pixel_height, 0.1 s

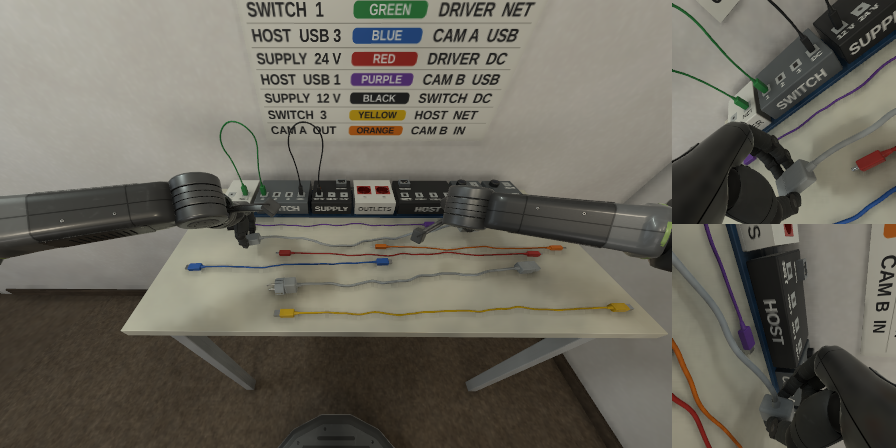R 333 405 418, 66 74 9, -12 -1 99, 8, tips 15 29 124, 16 60 125, 6 45 63, -10 43 56, -22 42 50. L -219 408 367, -8 100 -2, 10 -1 -99, 19, tips 15 -30 124, 24 -65 125, 6 -64 125, -10 -42 56, -22 -42 51. Base. Head 0 35. Camera 469, 0 70 72, 100 0 0

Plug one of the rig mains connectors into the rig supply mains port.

R466220085499502521492t502523492i504478491m500500500r500500500l500500500 L247232083501501479486t503478492i498512496m499511495r500500500l500500500 B500500500
